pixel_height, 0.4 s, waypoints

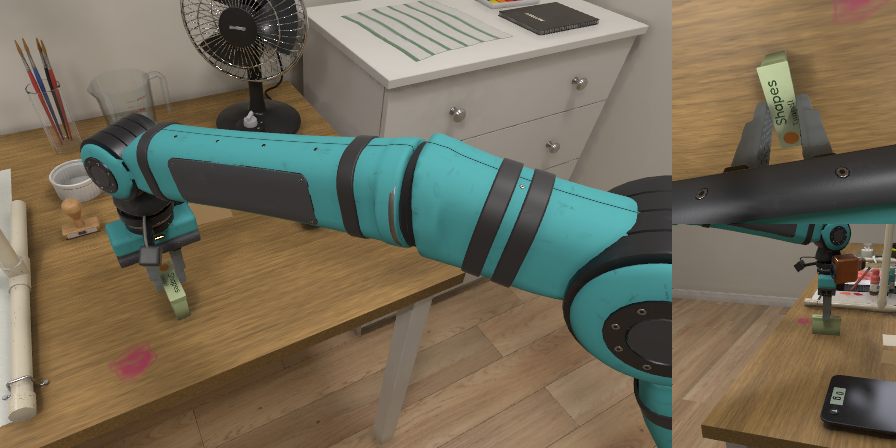R -239 552 464, 0 100 0, -85 0 -53, 23. Camera 611, 2 68 73, 100 -3 0

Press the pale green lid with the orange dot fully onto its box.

R169280051500500500494
